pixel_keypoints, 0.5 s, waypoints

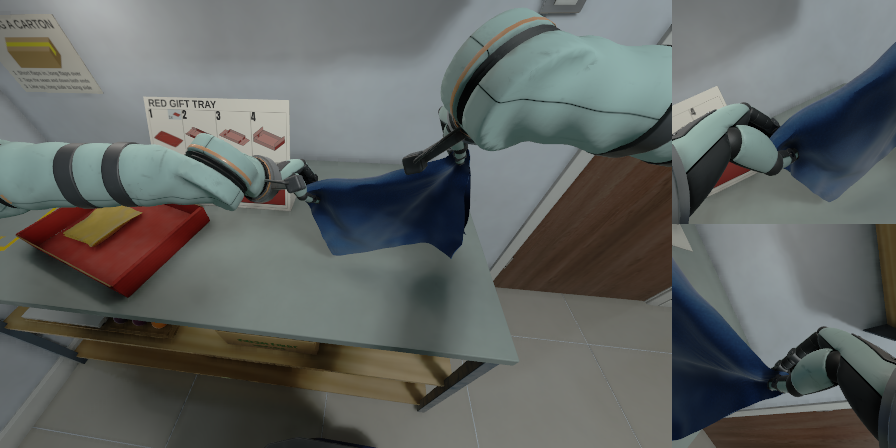R 181 -105 383, 40 44 80, -5 -87 50, 0, tips 12 31 105, 18 41 105, 3 38 106. L -37 -48 472, 47 52 71, -7 82 -56, 0, tips 14 -36 102, 18 -47 105, 4 -46 104. Base. Head 8 36. Camera 1312, -3 -68 -73

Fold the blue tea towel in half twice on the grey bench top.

R633323535618430541616414539t503522491i498487494m501493496 L439367428470454469471440467t500488495i499510496m500503499 B500500500
